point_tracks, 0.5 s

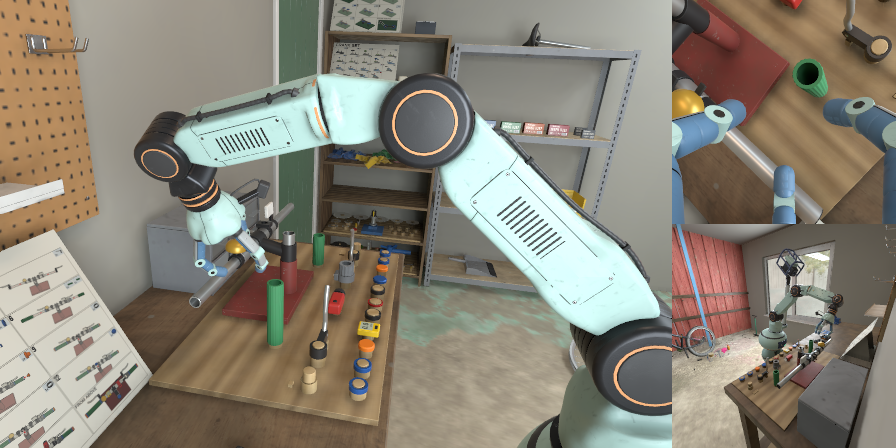R -168 62 766, 24 67 70, -5 73 -68, 64, tips 0 -40 147, 35 20 147, -34 20 146. Base. Camera 1410, 5 -94 -34
0: (211.2, 211.4, 0.682)
1: (245.7, 239.8, 0.795)
2: (236.1, 276.9, 0.737)
3: (0.000, -0.040, 0.147)
4: (0.035, 0.020, 0.147)
5: (-0.034, 0.020, 0.146)
base: (0.000, 0.000, 0.000)

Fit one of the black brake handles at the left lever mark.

0: (286.5, 242.4, 0.712)
1: (311.3, 292.7, 0.787)
2: (277.6, 315.2, 0.729)
3: (0.000, -0.040, 0.146)
4: (0.036, 0.021, 0.147)
5: (-0.035, 0.020, 0.146)
